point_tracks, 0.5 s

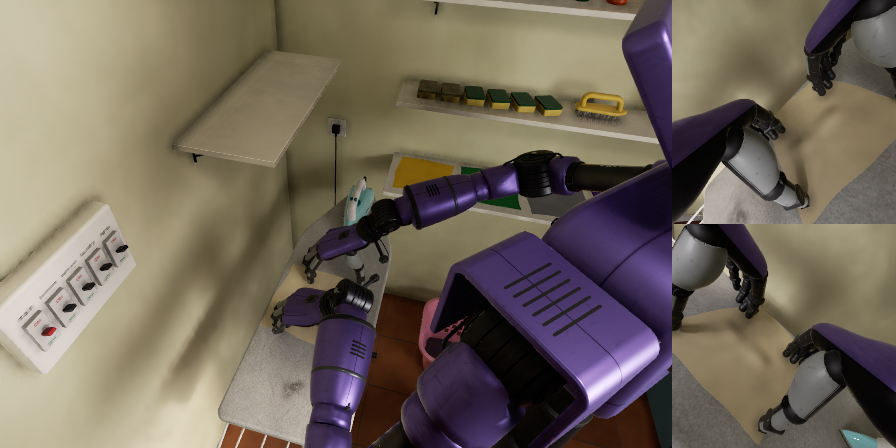R -1 197 1517, -2 73 68, -99 -9 7, 149, tips 26 -7 218, 37 170 219, 7 166 220, -22 171 213, -48 172 185. L -79 339 1364, -2 73 69, 86 36 -36, 147, tips 26 5 218, 37 -169 219, 7 -166 219, -22 -169 213, -48 -168 186. Camera 2089, 2 -73 -69
0: (335.3, 255.2, 1.435)
1: (358.2, 280.2, 1.511)
2: (311.4, 275.6, 1.523)
3: (0.026, -0.007, 0.218)
4: (0.037, 0.170, 0.219)
5: (0.007, 0.166, 0.220)
6: (-0.022, 0.171, 0.213)
7: (-0.048, 0.172, 0.185)
10: (309.6, 306.2, 1.282)
11: (332.7, 340.2, 1.334)
12: (289.3, 317.0, 1.394)
13: (0.026, 0.005, 0.218)
14: (0.037, -0.169, 0.219)
15: (0.007, -0.166, 0.219)
16: (-0.022, -0.169, 0.213)
17: (-0.048, -0.168, 0.186)

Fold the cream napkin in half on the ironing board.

0: (335.0, 255.5, 1.436)
1: (359.4, 280.4, 1.512)
2: (310.2, 275.9, 1.525)
3: (0.026, -0.009, 0.218)
4: (0.036, 0.173, 0.219)
5: (0.007, 0.175, 0.219)
6: (-0.022, 0.174, 0.213)
7: (-0.048, 0.174, 0.184)
10: (309.2, 306.3, 1.283)
11: (333.7, 340.7, 1.333)
12: (288.2, 316.7, 1.397)
13: (0.027, 0.008, 0.218)
14: (0.037, -0.172, 0.219)
15: (0.007, -0.174, 0.220)
16: (-0.022, -0.172, 0.212)
17: (-0.048, -0.172, 0.185)
